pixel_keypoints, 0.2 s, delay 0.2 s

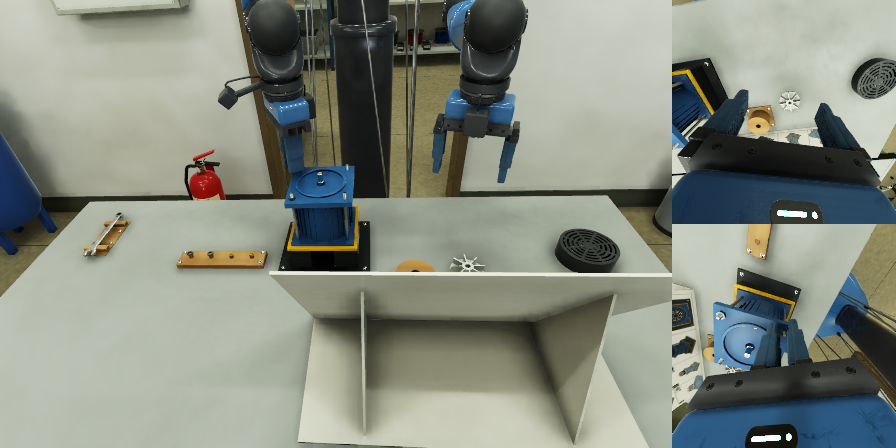R -76 -111 708, 6 77 63, -41 -56 72, 15. L 223 -94 661, 6 78 63, 92 20 -33, 94. Camera 525, -6 -78 -63

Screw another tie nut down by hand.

R448312500462415501453403498 L643311500
